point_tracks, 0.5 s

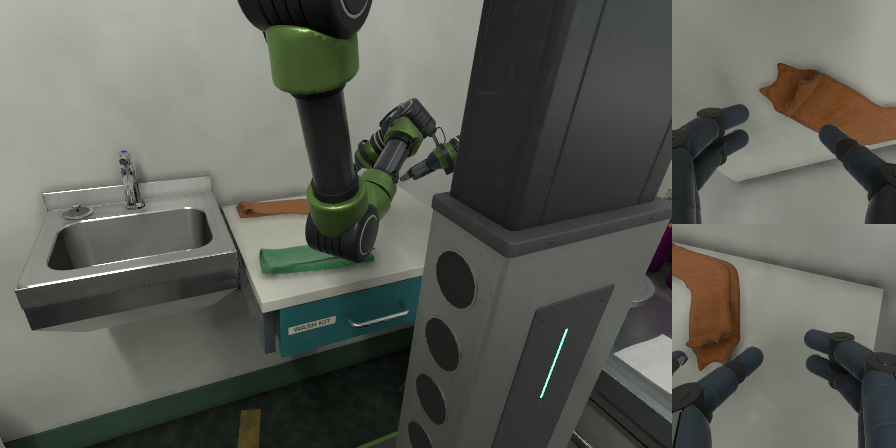R 205 -135 1124, -60 32 74, 66 -33 68, 34, tips 0 -26 146, 12 25 147, -12 25 147. L 81 -83 1061, -8 67 73, -99 -14 2, 57, tips 0 37 145, 12 -36 147, -12 -36 147. Base. Camera 1337, 4 -89 -46
0: (444.4, 154.5, 1.036)
1: (404.4, 176.4, 1.106)
2: (414.8, 171.5, 1.142)
3: (0.000, -0.026, 0.146)
4: (0.012, 0.025, 0.147)
5: (-0.012, 0.025, 0.147)
10: (373.2, 153.8, 0.973)
11: (351.6, 188.9, 1.061)
12: (381.0, 192.9, 1.060)
13: (0.000, 0.037, 0.145)
14: (0.012, -0.036, 0.147)
15: (-0.012, -0.036, 0.147)
base: (0.000, 0.000, 0.000)

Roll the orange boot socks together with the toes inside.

0: (444.4, 154.5, 1.036)
1: (404.3, 176.4, 1.106)
2: (414.8, 171.5, 1.142)
4: (0.012, 0.024, 0.147)
10: (382.1, 154.4, 0.998)
11: (361.3, 188.9, 1.088)
12: (386.1, 201.1, 1.056)
13: (0.000, 0.038, 0.146)
14: (0.012, -0.037, 0.147)
15: (-0.012, -0.037, 0.147)
